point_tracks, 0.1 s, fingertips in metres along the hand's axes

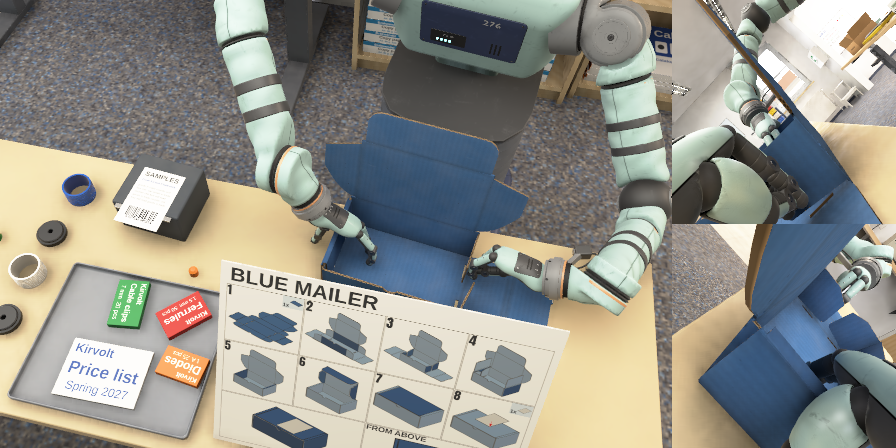R 12 40 1073, -4 59 81, 95 28 -16, 81, tips 13 -11 103, 18 89 104, 3 90 105. L 231 77 1036, -55 28 78, 76 55 34, 0, tips 11 -42 102, 18 -38 104, 3 -39 103. Base. Camera 1717, 2 -54 -84
0: (345.4, 203.4, 0.976)
1: (314.2, 238.1, 1.081)
2: (370.0, 255.1, 1.065)
3 thumb: (0.013, -0.011, 0.103)
4 index: (0.018, 0.089, 0.104)
5 middle: (0.003, 0.090, 0.105)
10: (533.8, 251.9, 0.942)
11: (479.6, 273.0, 1.040)
12: (471.2, 266.7, 1.033)
13 thumb: (0.011, -0.042, 0.102)
14 index: (0.018, -0.038, 0.104)
15 middle: (0.003, -0.039, 0.103)
base: (0.000, 0.000, 0.000)

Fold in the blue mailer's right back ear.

0: (347.0, 208.4, 0.983)
1: (313.7, 240.6, 1.088)
2: (369.0, 258.6, 1.075)
3 thumb: (0.013, -0.012, 0.103)
4 index: (0.018, 0.090, 0.104)
5 middle: (0.002, 0.089, 0.107)
10: (519.4, 248.2, 0.945)
11: (467.3, 270.2, 1.043)
12: (458.8, 264.0, 1.036)
13 thumb: (0.019, -0.070, 0.081)
14 index: (0.015, -0.017, 0.090)
15 middle: (0.004, -0.030, 0.098)
